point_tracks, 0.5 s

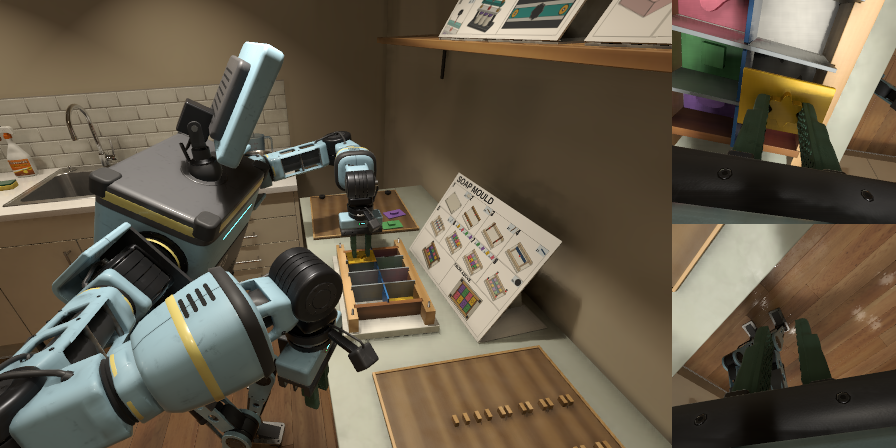R -29 252 520, 4 87 49, -38 47 -80, 22. L 70 80 971, 5 87 49, -99 10 -8, 26. Base. Camera 674, -4 -87 -49
0: (309.8, 333.5, 0.460)
1: (321.6, 378.2, 0.536)
2: (309.8, 401.9, 0.503)
10: (359.3, 213.8, 0.912)
11: (351.8, 252.1, 0.969)
12: (368.0, 250.3, 0.973)
base: (0.000, 0.000, 0.000)

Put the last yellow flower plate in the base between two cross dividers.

0: (309.6, 332.9, 0.461)
1: (321.4, 377.6, 0.537)
2: (309.6, 401.3, 0.503)
10: (360.8, 219.1, 0.913)
11: (357.8, 256.7, 0.971)
12: (364.9, 256.0, 0.972)
